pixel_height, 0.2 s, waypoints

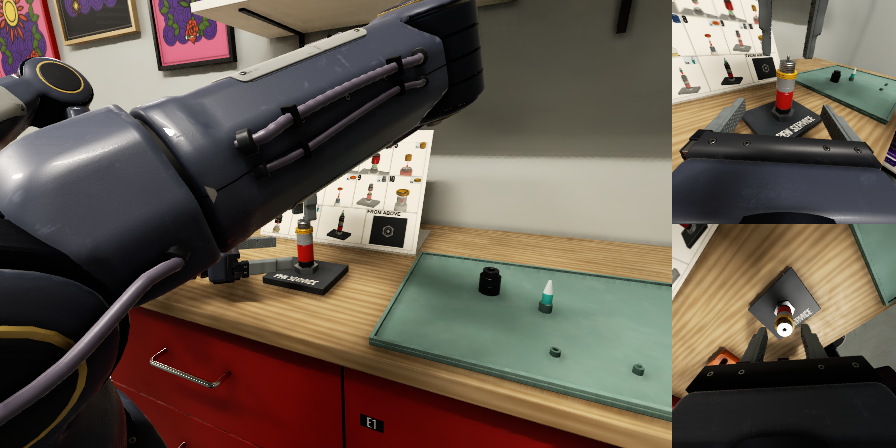R -64 153 606, 0 100 0, 48 0 -88, 48. L -114 224 584, 92 9 39, 39 0 -92, 110. Base. Camera 288, -1 29 96, 100 3 0

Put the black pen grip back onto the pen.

R316203149 L276251064500500500500 B500500500
